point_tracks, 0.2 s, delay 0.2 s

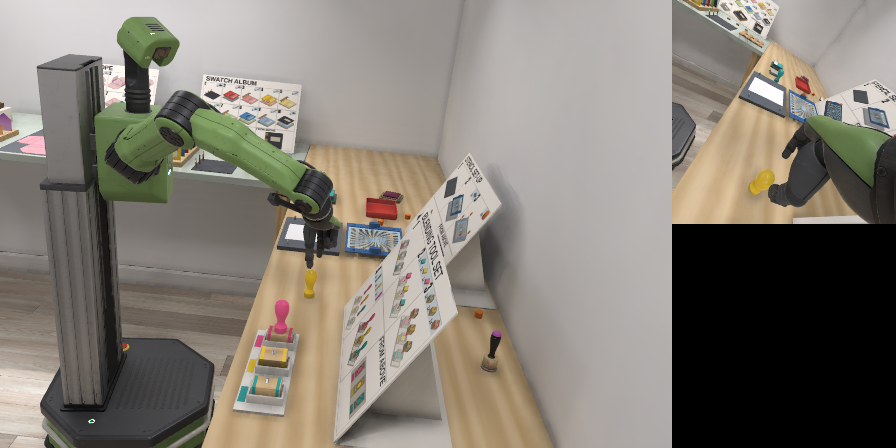R -47 75 1296, -11 91 39, 34 -34 88, 27, tips 15 18 124, 15 76 125, 7 44 74, -10 40 66. Base. Camera 675, 10 -92 -39
0: (319.4, 207.2, 1.249)
1: (310.4, 260.4, 1.275)
2: (318.0, 252.4, 1.316)
3: (0.015, 0.018, 0.124)
4: (0.015, 0.076, 0.125)
5: (0.007, 0.044, 0.074)
6: (-0.010, 0.040, 0.066)
base: (0.000, 0.000, 0.000)

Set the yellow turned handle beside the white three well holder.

0: (317.8, 211.8, 1.251)
1: (309.0, 264.8, 1.278)
2: (316.3, 256.5, 1.319)
3: (0.016, 0.018, 0.124)
4: (0.015, 0.075, 0.125)
5: (0.006, 0.043, 0.074)
base: (0.000, 0.000, 0.001)
